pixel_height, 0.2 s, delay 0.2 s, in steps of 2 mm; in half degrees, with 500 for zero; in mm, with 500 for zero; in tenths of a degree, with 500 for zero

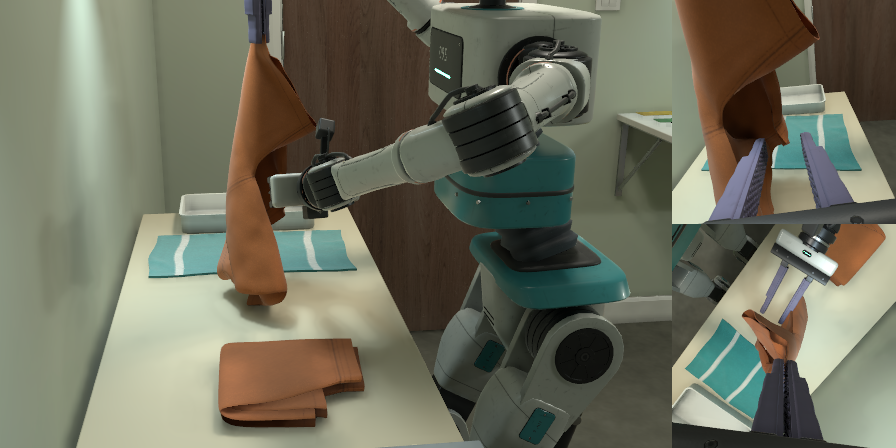R -122 129 1386, 0 100 0, -79 0 -61, 3. L -71 384 1372, -26 31 92, 96 0 27, 39. Base. Camera 1344, 0 30 95, 100 0 0

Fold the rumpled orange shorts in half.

R258034608500500500499 L287193475 B500500500
